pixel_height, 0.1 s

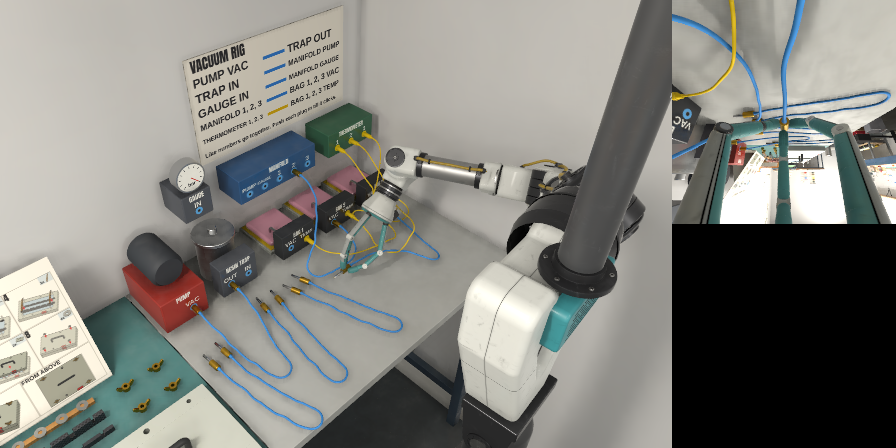R 24 1032 1065, -50 71 -50, 37 -35 -86, 12, tips 0 -13 199, 12 8 199, -9 4 199. Base. Camera 1101, 0 64 77, 100 0 0

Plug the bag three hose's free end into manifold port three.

R343251099500513501488t500506498i494494498m501500500 B500500500
